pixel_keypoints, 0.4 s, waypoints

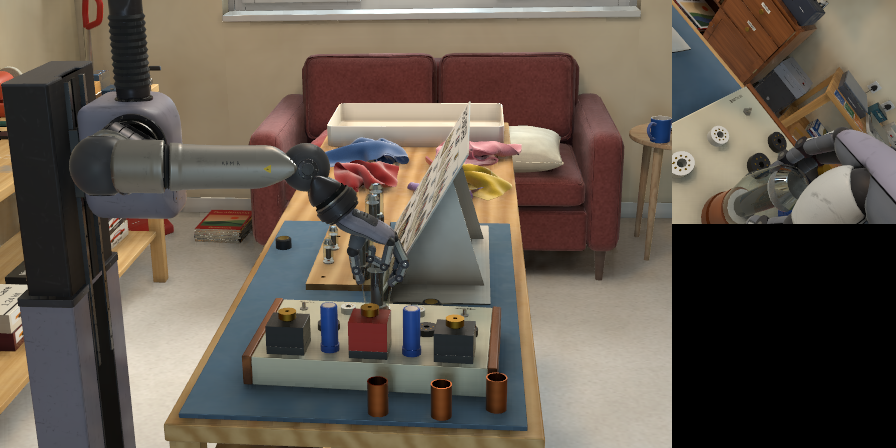R 62 80 1591, 4 95 32, 99 0 -13, 34, tips 12 14 104, 20 61 105, 5 61 105, -8 36 47. Base. Camera 718, -3 -95 -31

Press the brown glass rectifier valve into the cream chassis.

R538477501527590501553591502t503528492i498487497m500488496r500499501 B500500500
